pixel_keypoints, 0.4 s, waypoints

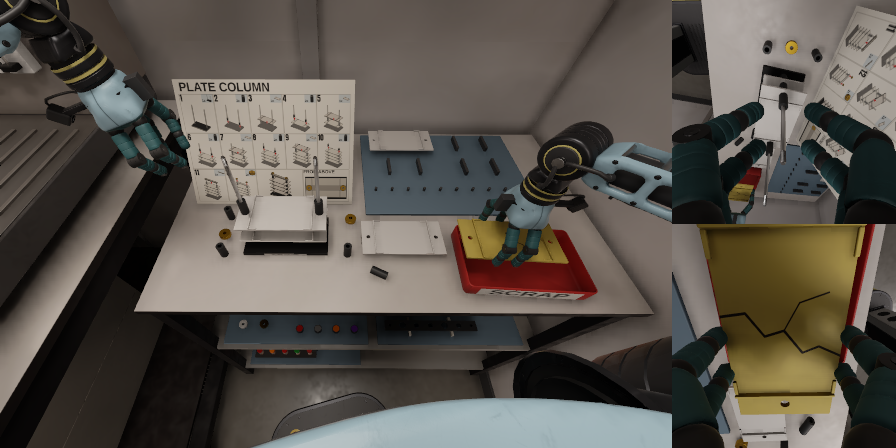R 337 29 569, 0 60 80, -6 80 -60, 90, tips 18 -53 131, 19 53 131, -19 53 132, -19 -53 132. L -277 -116 465, 25 53 81, -22 -79 58, 32, tips 18 24 131, 19 -24 131, -19 -24 131, -19 24 131. Base. Camera 574, 0 -60 -80

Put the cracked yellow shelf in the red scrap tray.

R715484540674509525689566544t500517501i500471500m500472501r500527500 L270297500337381500333411500i500500500m500500500r500501500 B500500500
